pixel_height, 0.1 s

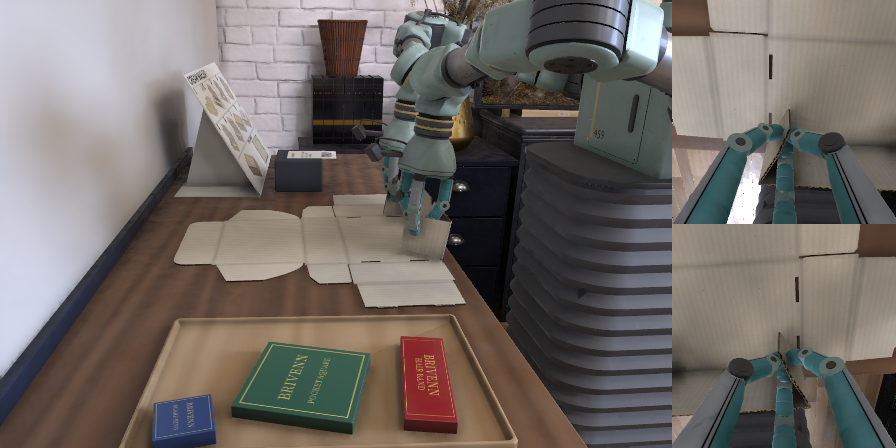R 122 314 1049, -10 99 1, 47 4 88, 0, tips 0 -4 146, 8 6 146, -5 4 146. L 137 313 872, -11 99 -3, -61 -4 79, 0, tips 0 7 146, 8 -4 147, -5 -1 145. Base. Camera 370, 0 34 94, 100 -1 0

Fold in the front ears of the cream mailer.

R390190058493550501532t500524482i472479474m529483474 L414228057507451500533t500476483i468520472m530515474 B500500500
